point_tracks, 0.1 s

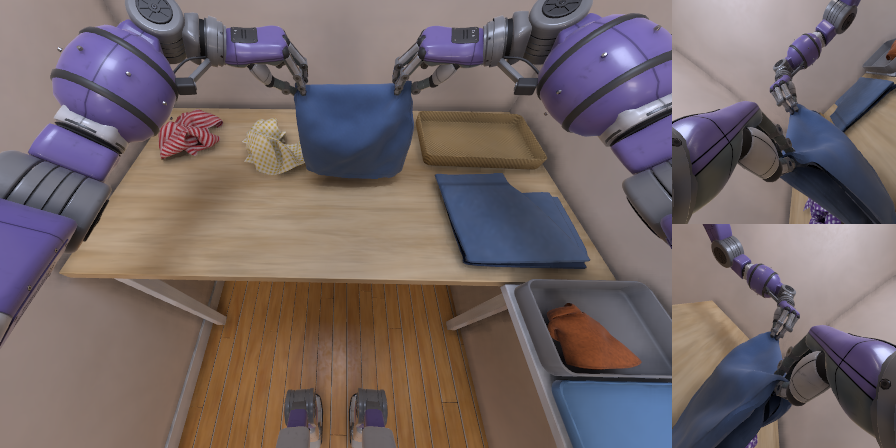R 133 -268 472, -47 17 86, -87 -26 -42, 2, tips 15 38 123, 23 55 125, 6 55 125, -10 43 56. L -75 -270 474, 48 17 86, -86 27 42, 0, tips 17 -38 123, 24 -52 125, 5 -51 125, -10 -43 55. Base. Head 0 57. Camera 1314, 0 -54 -84
0: (458.2, 35.6, 0.368)
1: (406.5, 90.1, 0.477)
2: (398.3, 84.6, 0.467)
3: (0.015, 0.038, 0.123)
4: (0.023, 0.055, 0.125)
5: (0.006, 0.055, 0.125)
6: (-0.010, 0.043, 0.056)
10: (249.9, 35.2, 0.371)
11: (293.2, 89.3, 0.478)
12: (301.3, 84.2, 0.470)
13: (0.017, -0.038, 0.123)
14: (0.024, -0.052, 0.125)
15: (0.005, -0.051, 0.125)
16: (-0.010, -0.043, 0.055)
base: (0.000, 0.000, 0.000)
head: (-0.001, 0.999)

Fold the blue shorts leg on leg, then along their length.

0: (457.8, 31.3, 0.371)
1: (406.3, 85.4, 0.480)
2: (398.8, 80.3, 0.471)
3: (0.017, 0.057, 0.115)
4: (0.021, 0.044, 0.121)
5: (0.006, 0.046, 0.120)
6: (-0.010, 0.042, 0.056)
10: (251.0, 32.1, 0.372)
11: (293.7, 85.5, 0.481)
12: (301.7, 80.2, 0.473)
13: (0.018, -0.057, 0.115)
14: (0.021, -0.041, 0.121)
15: (0.005, -0.042, 0.120)
16: (-0.010, -0.042, 0.056)
